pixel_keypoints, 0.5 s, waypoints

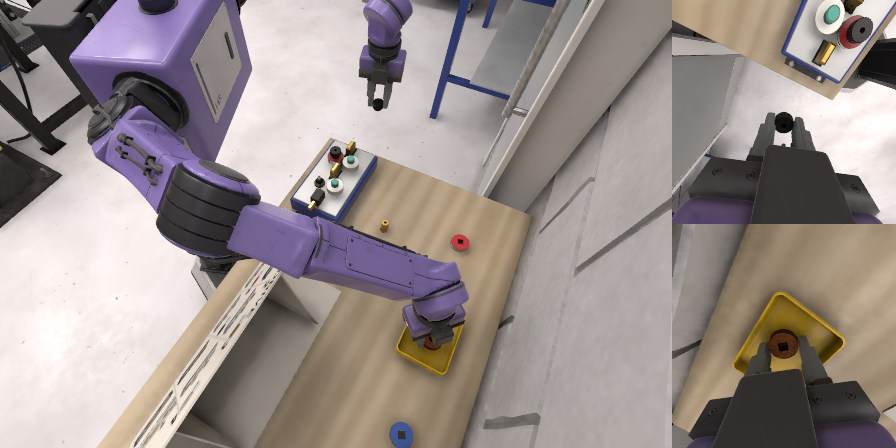R 185 215 692, 17 58 80, -95 32 -2, 42. L 103 -300 860, 2 52 86, -97 -19 14, 26. Base. Camera 1549, -2 -52 -85

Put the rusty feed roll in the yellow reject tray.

R599622468613649474578668474 L546246500537313498546315502 B500500500
